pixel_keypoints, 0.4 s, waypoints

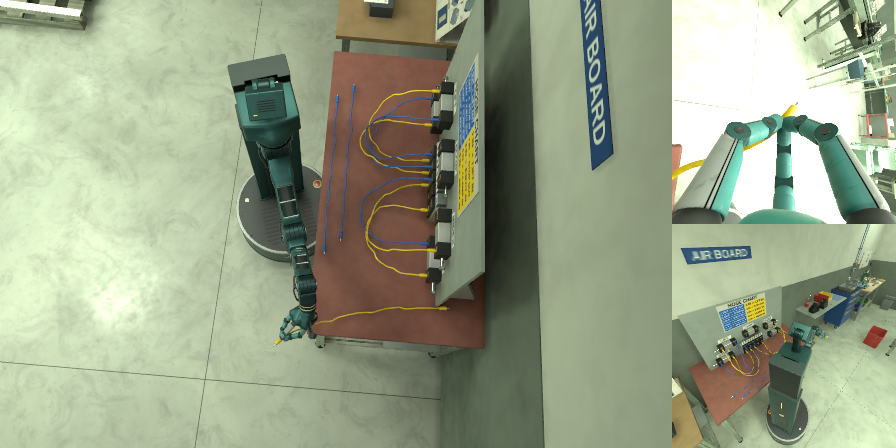R -190 410 1953, -62 69 37, -78 -55 -29, 0, tips 0 -10 154, 5 3 152, -8 5 154. Base. Camera 2122, 3 -30 -95

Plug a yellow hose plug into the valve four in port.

R469652490451685487448683489t500509495i494496497m511494494 B500500500
